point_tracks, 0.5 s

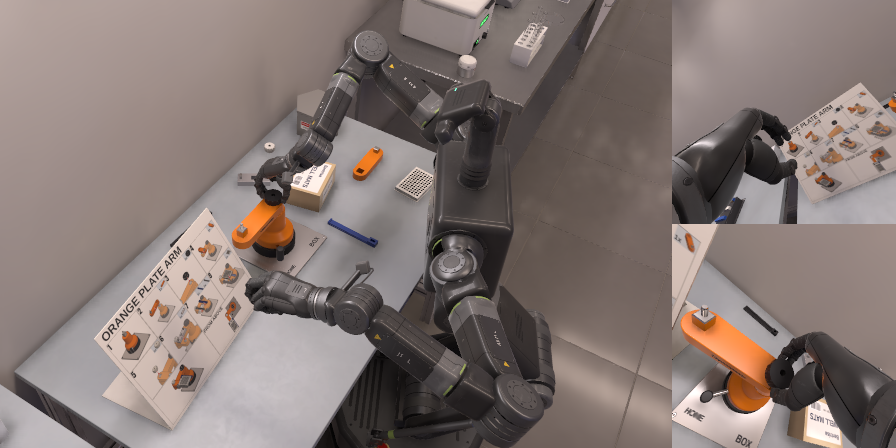R -165 -74 1759, -6 69 72, -90 -34 26, 40, tips 14 19 124, 24 74 125, 6 73 125, -10 42 56, -22 42 51. L -138 150 1293, -54 41 73, 74 64 19, 30, tips 15 -24 124, 24 -69 126, 6 -69 125, -10 -40 66, -22 -40 59. Base. Camera 1423, 7 -68 -73
0: (272.2, 160.4, 1.673)
1: (282.6, 198.7, 1.752)
2: (262.7, 191.2, 1.767)
3: (0.014, 0.019, 0.124)
4: (0.024, 0.074, 0.125)
5: (0.006, 0.073, 0.125)
6: (-0.010, 0.042, 0.056)
7: (-0.022, 0.042, 0.051)
10: (295.0, 279.1, 1.205)
11: (273.8, 308.4, 1.297)
12: (254.2, 292.5, 1.288)
13: (0.015, -0.024, 0.124)
14: (0.024, -0.069, 0.126)
15: (0.006, -0.069, 0.125)
16: (-0.010, -0.040, 0.066)
17: (-0.022, -0.040, 0.059)
base: (0.000, 0.000, 0.000)

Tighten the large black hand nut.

0: (271.8, 160.4, 1.669)
1: (271.5, 200.7, 1.741)
2: (272.5, 188.7, 1.772)
3: (0.019, 0.043, 0.118)
4: (0.022, 0.062, 0.123)
5: (0.006, 0.063, 0.122)
6: (-0.010, 0.043, 0.056)
7: (-0.021, 0.041, 0.051)
10: (294.9, 279.9, 1.204)
11: (273.7, 309.0, 1.297)
12: (254.1, 293.1, 1.287)
13: (0.015, -0.024, 0.125)
base: (0.000, 0.000, 0.001)
